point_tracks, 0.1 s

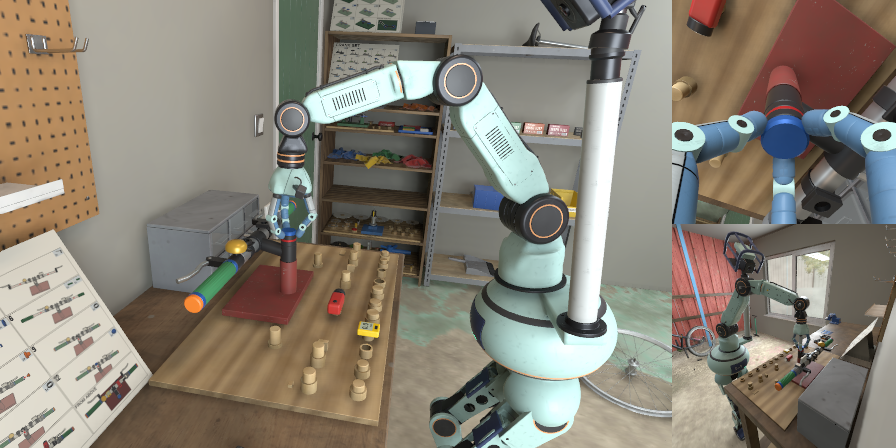R -107 15 975, -6 94 33, -98 -11 15, 30, tips 0 -23 145, 21 11 145, -19 11 145. Base. Camera 1410, 5 -94 -34
0: (289.3, 178.1, 0.936)
1: (298.5, 230.8, 0.971)
2: (277.5, 228.3, 0.979)
3: (0.000, -0.023, 0.145)
4: (0.021, 0.011, 0.145)
5: (-0.019, 0.011, 0.145)
base: (0.000, 0.000, 0.000)

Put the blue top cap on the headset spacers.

0: (289.3, 179.0, 0.937)
1: (299.7, 231.8, 0.972)
2: (276.4, 229.0, 0.980)
3: (0.000, -0.027, 0.146)
4: (0.024, 0.013, 0.145)
5: (-0.022, 0.013, 0.145)
